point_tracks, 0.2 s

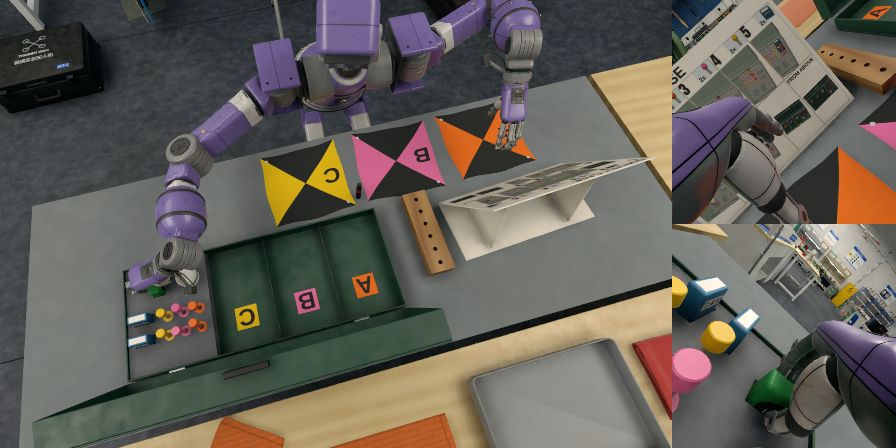R -488 164 983, -23 31 92, -93 21 -30, 40, tips 15 19 124, 23 74 126, 6 74 125, -10 41 65. L 453 -268 1039, 2 38 93, -6 -92 38, 96, tips 15 12 123, 21 -106 124, 4 -106 125, -13 -107 122. Base. Camera 1022, -2 -38 -93
0: (141.4, 276.5, 0.872)
1: (164.9, 281.2, 0.992)
2: (140.7, 287.1, 0.973)
3: (0.015, 0.019, 0.124)
4: (0.023, 0.074, 0.126)
5: (0.006, 0.074, 0.125)
6: (-0.010, 0.041, 0.065)
10: (513.1, 99.3, 0.928)
11: (490.4, 112.0, 1.061)
12: (499.5, 145.9, 1.017)
13: (0.015, 0.012, 0.123)
14: (0.021, -0.106, 0.124)
15: (0.004, -0.106, 0.125)
16: (-0.013, -0.107, 0.122)
base: (0.000, 0.000, 0.000)

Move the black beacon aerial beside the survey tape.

0: (138.6, 274.9, 0.858)
1: (162.8, 279.9, 0.978)
2: (138.1, 285.9, 0.959)
6: (-0.010, 0.041, 0.066)
